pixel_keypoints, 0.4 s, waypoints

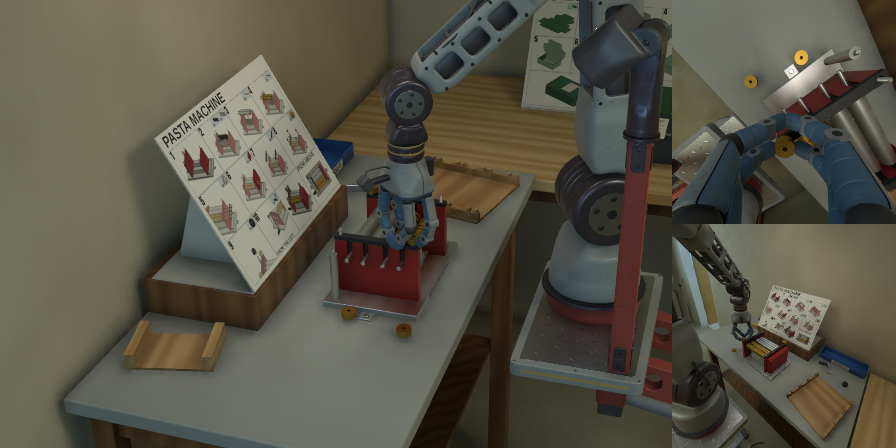R 116 24 1752, 3 88 46, -56 -37 74, 0, tips 18 -3 145, 18 7 146, -18 18 146, -18 -16 146. Base. Camera 976, -5 -89 -46

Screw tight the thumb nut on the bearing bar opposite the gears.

R567420502569522502565514503t500522485i500466477m500463479r500535480 B500500500
